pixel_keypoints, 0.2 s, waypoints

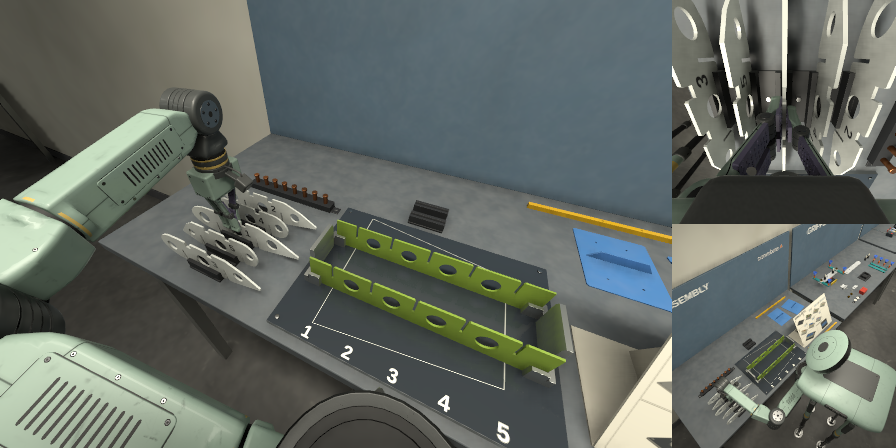R -238 -7 590, 0 73 68, 45 -61 65, 4. Base. Head 15 43. Camera 458, 0 -73 -69

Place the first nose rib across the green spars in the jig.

R379419481393491487398485480 B500500500
